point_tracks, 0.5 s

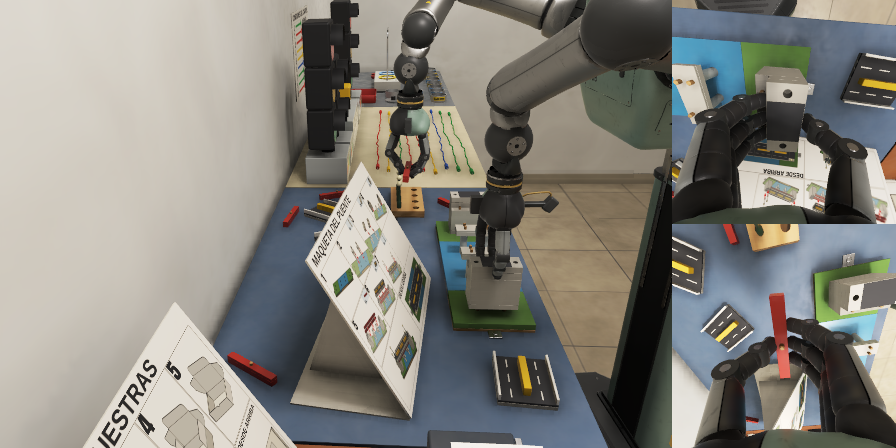R 173 -134 1331, 3 90 42, 98 5 -18, 8, tips 0 -16 145, 23 10 146, 0 10 147, -23 10 146. L 292 71 1024, 3 90 43, -10 43 -90, 34, tips 0 27 145, 23 -25 146, 0 -25 146, -23 -25 146. Base. Camera 636, -3 -90 -43
0: (408.7, 117.3, 1.280)
1: (401.6, 166.7, 1.334)
2: (413.5, 167.1, 1.328)
3: (0.000, -0.016, 0.145)
4: (0.023, 0.010, 0.146)
5: (0.000, 0.010, 0.147)
6: (-0.023, 0.010, 0.146)
10: (500.8, 201.5, 0.972)
11: (496.8, 268.9, 1.000)
12: (492.2, 254.4, 1.048)
13: (0.000, 0.027, 0.145)
14: (0.023, -0.025, 0.146)
15: (0.000, -0.025, 0.146)
16: (-0.023, -0.025, 0.146)
base: (0.000, 0.000, 0.000)

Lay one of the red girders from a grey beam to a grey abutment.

0: (408.8, 117.2, 1.280)
1: (403.4, 166.7, 1.333)
2: (411.8, 166.9, 1.329)
3: (0.000, 0.004, 0.136)
4: (0.023, 0.000, 0.142)
5: (0.000, -0.003, 0.141)
6: (-0.023, 0.000, 0.142)
10: (500.8, 204.1, 0.974)
11: (496.2, 269.2, 1.009)
12: (492.7, 258.6, 1.044)
13: (0.000, 0.007, 0.138)
14: (0.023, -0.017, 0.144)
15: (0.000, -0.010, 0.142)
16: (-0.023, -0.014, 0.143)
